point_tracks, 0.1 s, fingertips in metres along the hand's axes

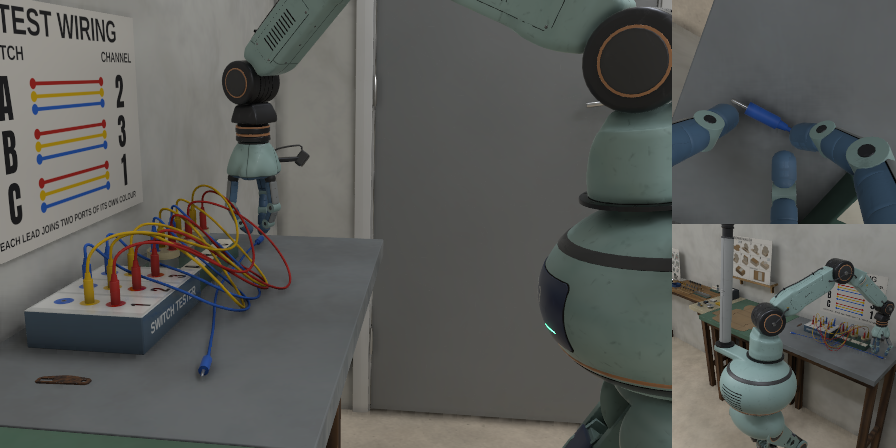R -142 2 1234, 1 97 26, -15 25 -96, 31, tips 0 -43 147, 12 7 147, -12 7 147. Base. Camera 308, 0 -98 -22
0: (252.9, 157.6, 1.203)
1: (259.0, 220.5, 1.258)
2: (251.6, 227.8, 1.209)
3 thumb: (0.000, -0.043, 0.147)
4 index: (0.012, 0.007, 0.147)
5 middle: (-0.012, 0.007, 0.147)
base: (0.000, 0.000, 0.000)

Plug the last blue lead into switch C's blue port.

0: (252.0, 164.5, 1.205)
1: (257.8, 227.1, 1.259)
2: (250.7, 234.5, 1.211)
4 index: (0.012, 0.006, 0.147)
